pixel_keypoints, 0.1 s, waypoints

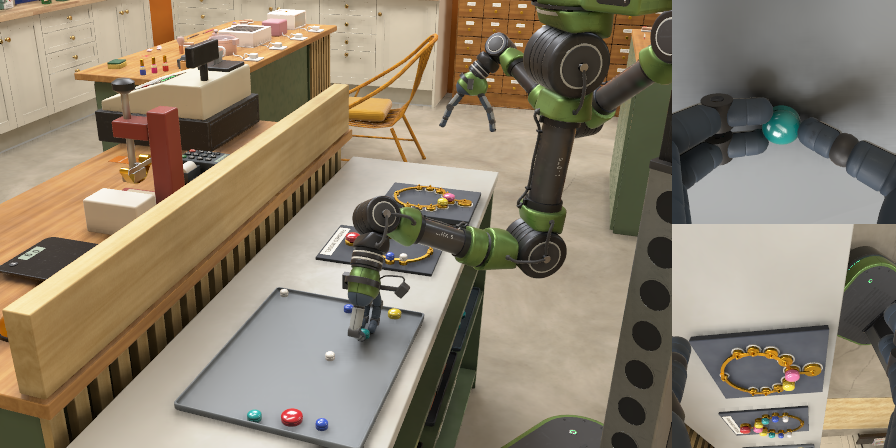R 391 -295 2173, -8 98 17, 95 13 -30, 126, tips 0 -75 146, 12 74 147, -12 74 147. L 54 218 1423, 1 90 43, -34 40 -85, 16, tips 0 17 129, 12 -15 130, -12 -17 131. Base. Camera 1608, 0 -91 -41

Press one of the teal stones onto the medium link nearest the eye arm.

R634289500606347500655354500 L530573520528656524531648515t500497499i500502499m500503499 B500500500
